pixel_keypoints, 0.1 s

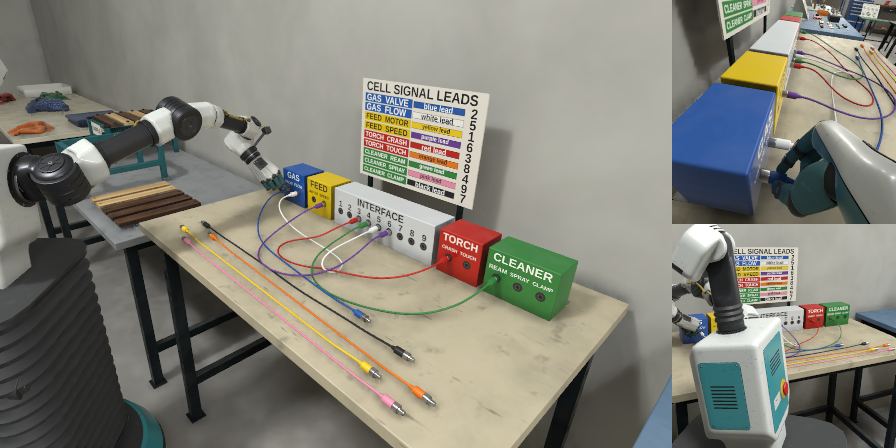R -186 -124 1531, 41 68 61, 55 35 -76, 0, tips 13 36 124, 16 58 125, 7 45 63, -10 43 56, -22 42 51. Base. Camera 587, 1 -91 -42

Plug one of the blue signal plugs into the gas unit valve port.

R430408502447447500447447505t511531485i507468483m500499501r500500500l500500500 B500500500
